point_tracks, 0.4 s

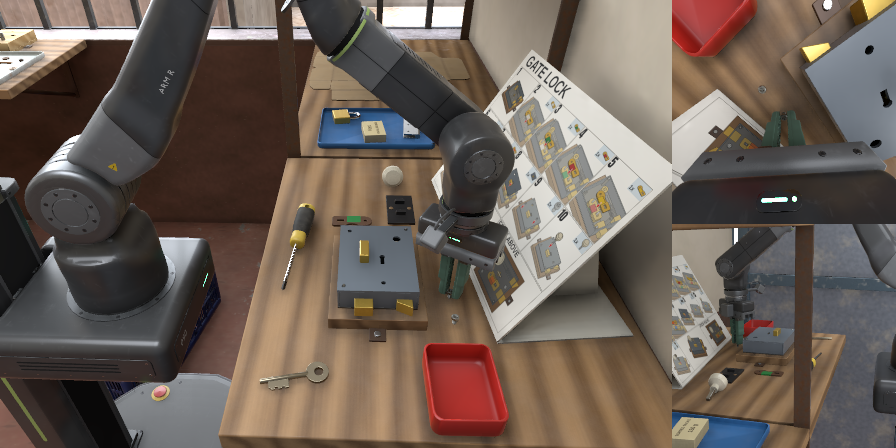R 172 93 726, 1 80 60, -84 -32 44, 9. Camera 537, -1 -80 -60
0: (462.4, 220.8, 0.655)
1: (460.0, 289.5, 0.720)
2: (441.3, 282.0, 0.733)

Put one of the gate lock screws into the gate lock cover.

0: (448.2, 181.7, 0.635)
1: (444.4, 253.4, 0.705)
2: (430.4, 251.4, 0.709)
